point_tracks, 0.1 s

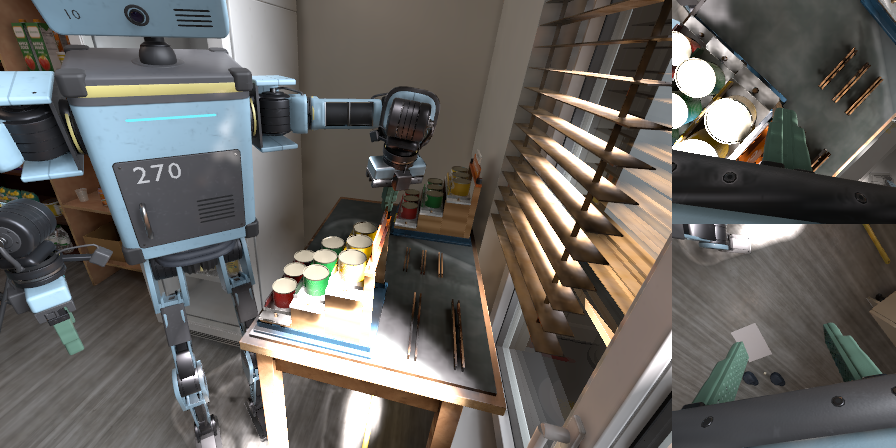R -469 190 577, -1 88 47, 69 35 -64, 77. L 116 -43 747, -8 71 70, 97 -11 22, 0. Base. Camera 551, 2 -89 -46
0: (41.2, 275.7, 0.521)
1: (64.7, 316.2, 0.608)
2: (73.9, 346.8, 0.546)
10: (397.0, 159.6, 0.663)
11: (390.0, 203.6, 0.749)
12: (381.9, 204.5, 0.745)
base: (0.000, 0.000, 0.000)

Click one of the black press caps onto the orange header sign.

0: (42.2, 275.9, 0.521)
1: (65.5, 316.4, 0.608)
2: (74.8, 347.0, 0.546)
10: (397.0, 164.9, 0.669)
11: (389.6, 207.6, 0.756)
12: (381.5, 208.5, 0.752)
